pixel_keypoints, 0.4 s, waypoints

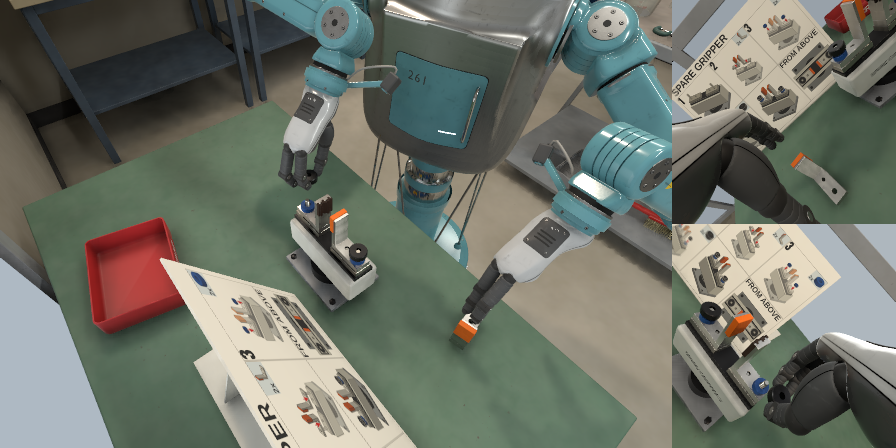R -41 -80 641, -1 61 79, -61 62 -49, 19, tips 15 31 124, 22 64 125, 3 65 125. L 232 90 552, 0 61 79, 79 -49 38, 96, tips 15 12 123, 21 -106 124, 4 -106 125. Base. Camera 622, 1 -61 -79

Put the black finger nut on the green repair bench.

R479327597487406575476415592t503524491i499483494m501491497 L695519500685561500634628500 B500500500
